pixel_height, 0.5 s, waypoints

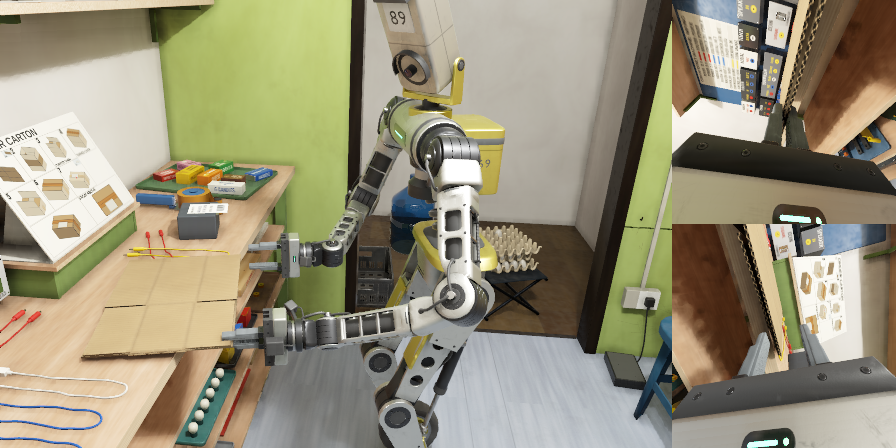R -209 643 1326, -99 0 -13, 0 -100 0, 44. L -213 659 968, -99 1 -12, 1 100 -1, 7. Base. Camera 675, 1 38 92, 100 -1 0

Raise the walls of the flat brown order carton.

R250257031 L227339016500500501494 B500500500
